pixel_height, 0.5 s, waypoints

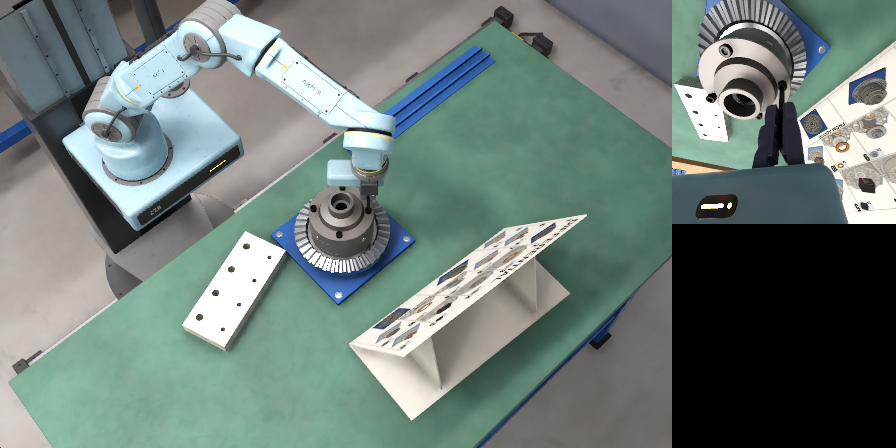R 16 1266 783, 0 100 -1, 100 0 -3, 5. Base. Camera 1453, -3 87 49, 100 4 0

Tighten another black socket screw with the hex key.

R369193185501578500495 B500500500
